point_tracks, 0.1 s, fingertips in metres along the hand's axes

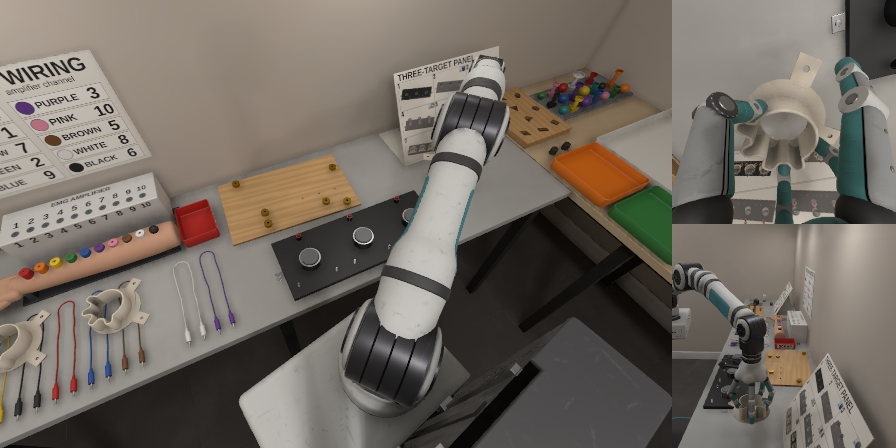R 372 -228 1023, 0 59 81, -73 -55 40, 73, tips 0 -44 146, 90 -29 145, 26 36 146, -26 37 146, -90 -29 145. Base. Head -37 54. Camera 816, 0 -59 -81
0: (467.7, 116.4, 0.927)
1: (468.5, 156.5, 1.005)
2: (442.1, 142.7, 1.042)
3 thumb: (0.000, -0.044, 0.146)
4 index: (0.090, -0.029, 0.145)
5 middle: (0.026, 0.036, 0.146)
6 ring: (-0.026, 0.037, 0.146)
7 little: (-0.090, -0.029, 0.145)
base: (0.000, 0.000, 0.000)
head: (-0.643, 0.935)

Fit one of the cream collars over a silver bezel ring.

0: (467.9, 116.4, 0.926)
1: (466.6, 155.4, 1.007)
2: (444.3, 143.7, 1.039)
3 thumb: (0.000, -0.017, 0.135)
5 middle: (0.010, 0.014, 0.138)
6 ring: (-0.011, 0.016, 0.138)
base: (0.000, 0.002, 0.000)
head: (-0.640, 0.933)
